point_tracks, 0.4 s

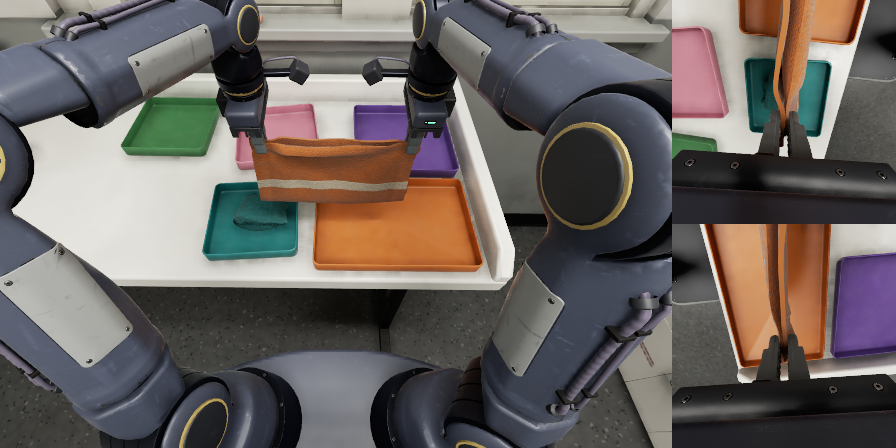R 140 -147 588, 0 48 87, 0 -87 48, 7. L -139 -149 589, 0 48 88, 0 88 -48, 7. Base. Head 0 56. Camera 681, 0 -56 -83
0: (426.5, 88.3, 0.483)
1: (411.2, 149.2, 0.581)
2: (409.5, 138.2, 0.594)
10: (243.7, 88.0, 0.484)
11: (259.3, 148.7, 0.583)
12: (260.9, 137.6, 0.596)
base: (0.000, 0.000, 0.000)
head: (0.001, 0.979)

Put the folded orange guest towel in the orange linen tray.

0: (426.8, 88.2, 0.482)
1: (411.4, 148.8, 0.581)
2: (409.8, 138.6, 0.593)
10: (243.8, 87.9, 0.484)
11: (259.5, 148.1, 0.583)
12: (260.9, 138.1, 0.595)
base: (-0.003, -0.019, 0.000)
head: (0.000, 0.979)
